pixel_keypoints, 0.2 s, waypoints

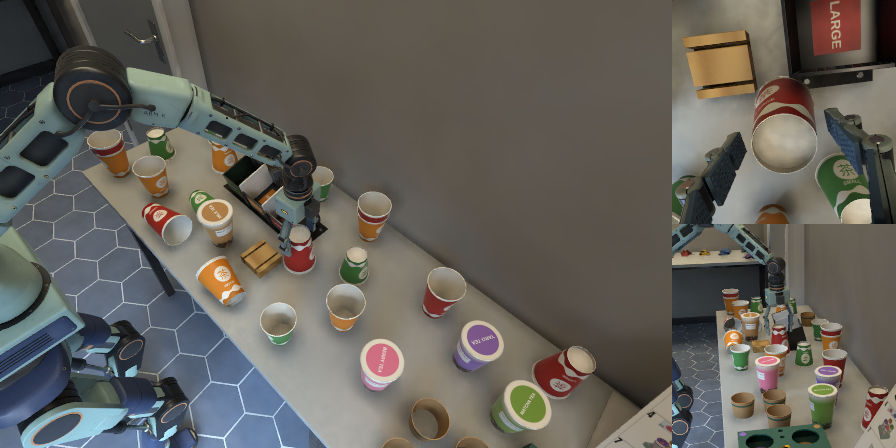R -95 34 994, -7 59 80, 58 -63 52, 88. Base. Camera 915, 6 -63 -78

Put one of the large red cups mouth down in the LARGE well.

R462474501453533509472504494 B500500500
